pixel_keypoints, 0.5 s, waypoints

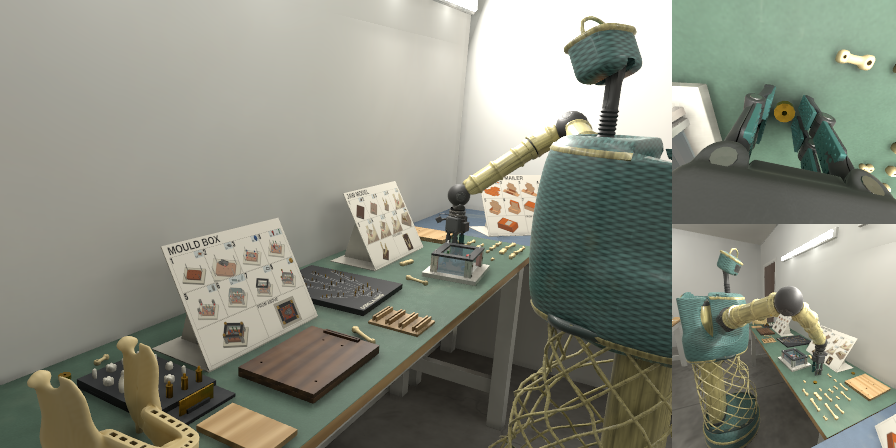R 468 113 2313, -4 97 22, 65 -14 75, 34. Base. Camera 1487, 4 -97 -22

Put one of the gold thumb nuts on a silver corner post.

R618497499614541505617540494 B500500500
